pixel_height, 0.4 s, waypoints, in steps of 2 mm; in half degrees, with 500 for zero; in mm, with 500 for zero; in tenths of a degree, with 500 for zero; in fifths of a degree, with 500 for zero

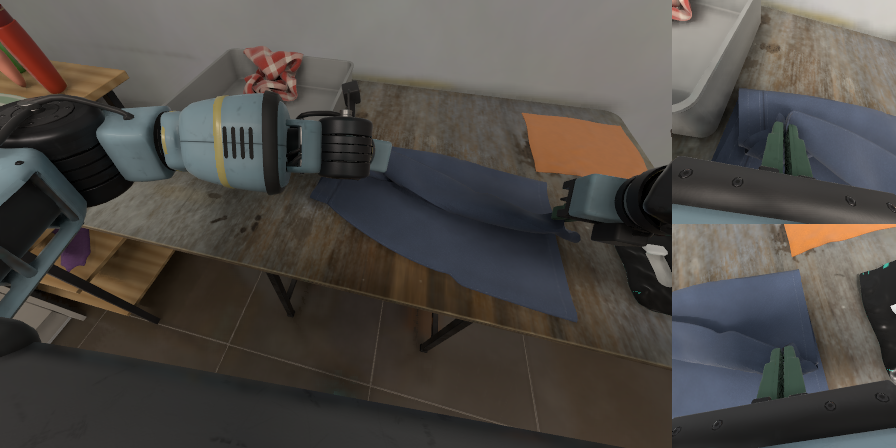R 353 313 243, 15 83 53, 96 0 -28, 3. L 55 344 423, 21 64 74, 96 0 -27, 5. Base. Head 9 54. Camera 1175, 0 81 58, 100 0 0

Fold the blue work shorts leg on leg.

R559236421499500500497 L360161411503500500499 B500500500 E501500
